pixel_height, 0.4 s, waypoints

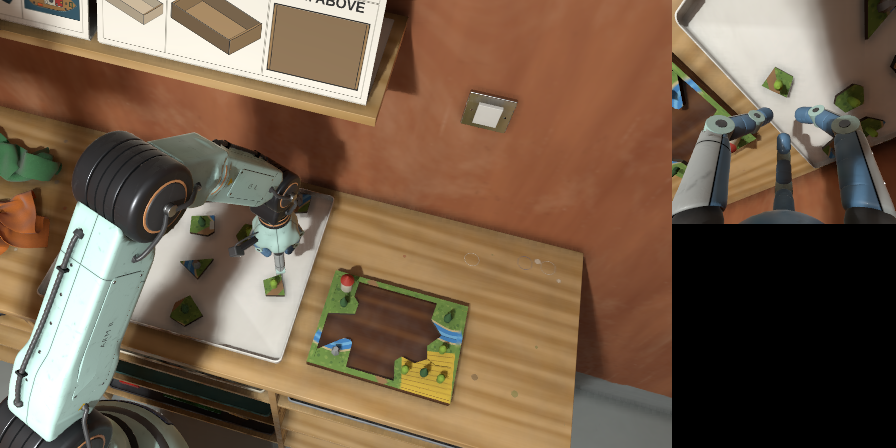R -71 1088 583, 1 100 0, -16 0 99, 30, tips 0 -23 146, 20 11 146, -20 11 146. Base. Camera 1200, 4 85 52, 100 -4 0

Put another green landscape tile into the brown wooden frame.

R215227112500491501501t500500501i500501500m499500500 B500500500
